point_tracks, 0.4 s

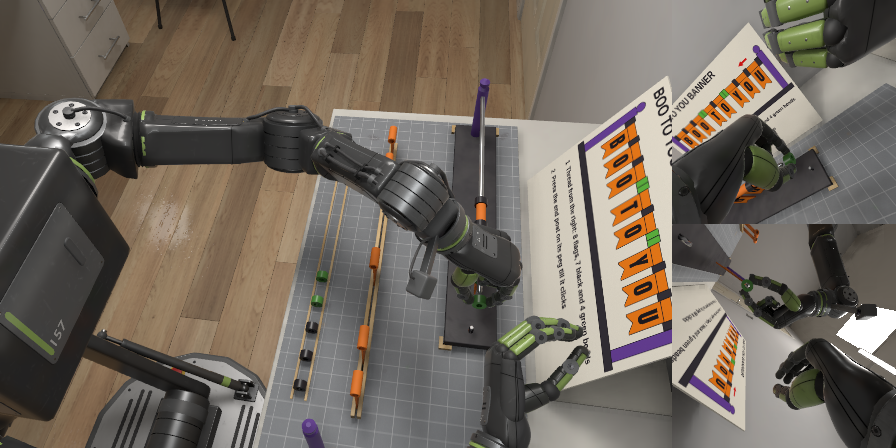R 264 137 627, 90 -43 9, -43 -84 32, 6, tips 15 36 124, 21 58 125, 4 58 125, -13 58 122, -28 60 109. L 204 104 782, 7 58 81, -98 -9 16, 6, tips 16 -31 124, 16 -59 126, 7 -45 63, -10 -43 56, -22 -42 51. Base. Camera 844, -7 -58 -81
0: (476.5, 393.8, 0.616)
1: (576.9, 355.7, 0.623)
2: (563.6, 334.4, 0.631)
3: (0.015, 0.036, 0.124)
4: (0.021, 0.058, 0.125)
5: (0.004, 0.058, 0.125)
6: (-0.013, 0.058, 0.122)
7: (-0.028, 0.060, 0.109)
10: (494.1, 250.9, 0.685)
11: (471.1, 296.5, 0.784)
12: (490.3, 298.6, 0.780)
13: (0.016, -0.031, 0.124)
14: (0.016, -0.059, 0.126)
15: (0.007, -0.045, 0.063)
16: (-0.010, -0.043, 0.056)
17: (-0.022, -0.042, 0.051)
base: (0.000, 0.000, 0.000)

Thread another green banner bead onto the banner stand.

0: (476.7, 394.1, 0.616)
1: (577.2, 356.2, 0.622)
2: (563.8, 334.6, 0.631)
4: (0.021, 0.057, 0.126)
7: (-0.027, 0.060, 0.109)
10: (494.0, 250.1, 0.687)
11: (473.4, 296.0, 0.785)
12: (488.0, 297.6, 0.782)
13: (0.016, -0.042, 0.121)
14: (0.018, -0.047, 0.122)
17: (-0.021, -0.042, 0.051)
